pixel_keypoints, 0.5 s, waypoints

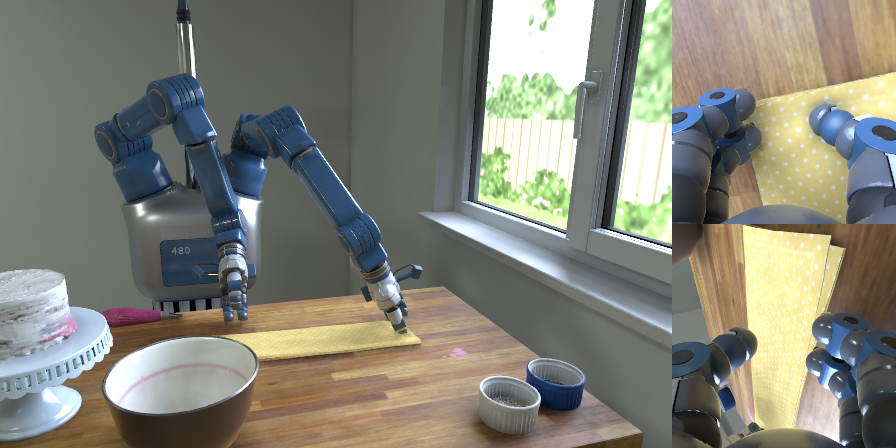R -215 177 1016, 18 80 -57, -16 60 79, 35, tips 0 -30 115, 15 28 117, -15 28 117. L 136 206 1043, 41 84 36, 6 37 -93, 34, tips 0 29 116, 15 -28 117, -15 -28 117. Camera 469, 1 -97 -23

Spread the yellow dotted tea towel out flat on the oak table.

R396551500399613500399630500i500500500m500500500 L541577493563649503559632492t500494500i500505500m500506500
